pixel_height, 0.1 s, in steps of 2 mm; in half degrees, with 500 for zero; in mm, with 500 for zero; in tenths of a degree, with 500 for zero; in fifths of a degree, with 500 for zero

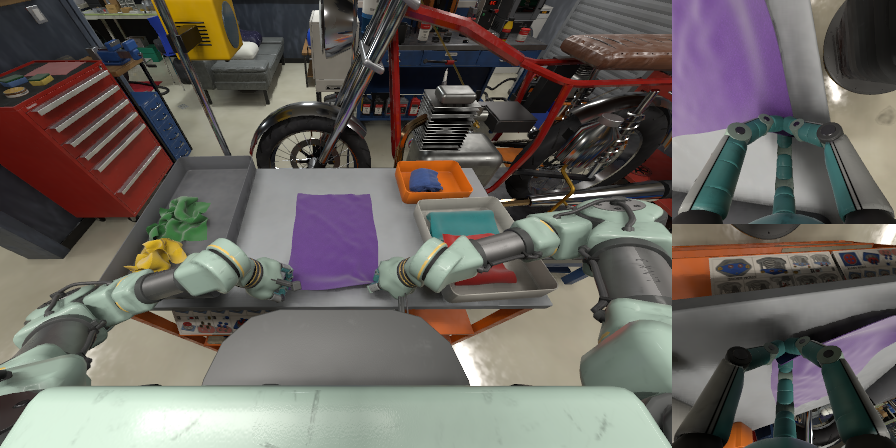R 113 574 243, -27 93 25, -80 -36 49, 1, tips 0 -6 145, 8 3 146, -8 7 146. L -138 572 241, 26 93 25, 26 19 -95, 0, tips 0 6 145, 6 -3 145, -10 -5 147. Base. Head 0 52. Camera 1487, 0 79 61, 100 0 0

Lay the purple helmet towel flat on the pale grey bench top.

R378285455506487505499t500503498i494498497m506494496 L283286456500504487500t500497499i496502498m506503497 B500500500 E500500
